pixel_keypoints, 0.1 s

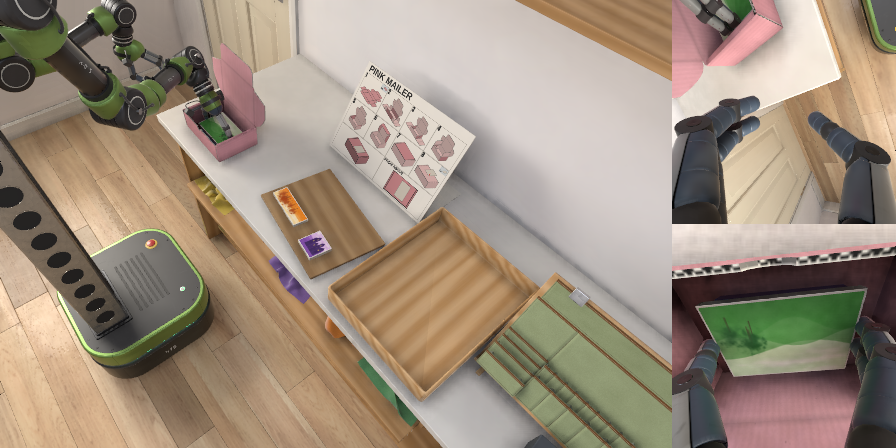R -386 -321 1545, 6 53 84, -62 -64 45, 126, tips 0 -77 144, 12 76 145, -12 76 145. L -599 -486 1544, 46 53 71, -88 36 30, 49, tips 0 34 145, 12 -33 147, -12 -33 147. Base. Camera 1089, 4 -60 -80

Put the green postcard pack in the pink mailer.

R374315500395372501374339498t500504502i500498502m500497502 L293239500313289500329275500t500500500i500500500m500500500 B500500500
